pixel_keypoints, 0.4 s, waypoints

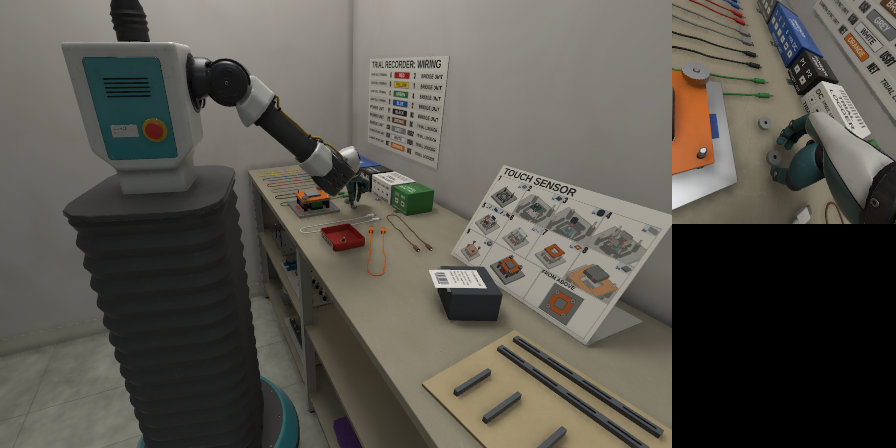R 72 -96 1423, 1 91 41, 37 -39 85, 32, tips 15 23 124, 24 70 126, 6 70 125, -10 41 66, -21 39 59. Base. Camera 534, -1 -91 -41

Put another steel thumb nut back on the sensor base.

R517427507515473503519466510t500499500i500500500m500501500r500500500l500500499 B500500500
